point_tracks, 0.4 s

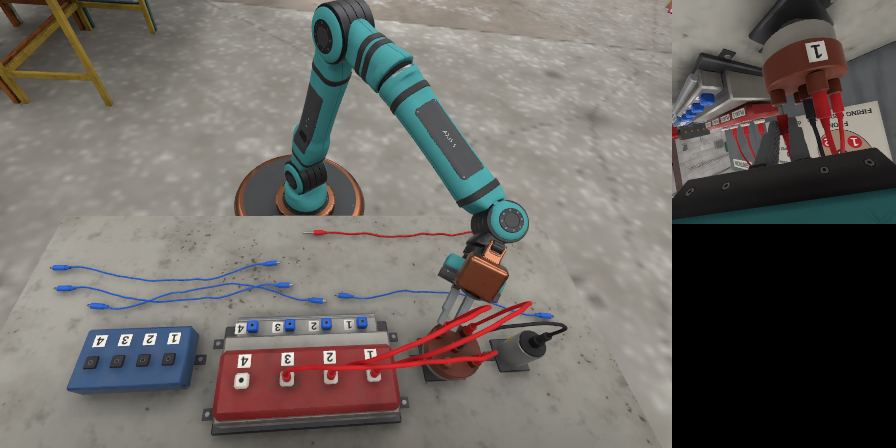R 216 188 606, -51 85 -15, 85 46 -26, 14. Base. Camera 720, 8 -59 -81
0: (475.0, 266.8, 0.624)
1: (439.3, 316.3, 0.610)
2: (455.7, 325.8, 0.602)
base: (0.000, 0.000, 0.000)

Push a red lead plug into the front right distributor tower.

0: (472.1, 270.0, 0.635)
1: (440.0, 320.5, 0.620)
2: (449.7, 326.2, 0.615)
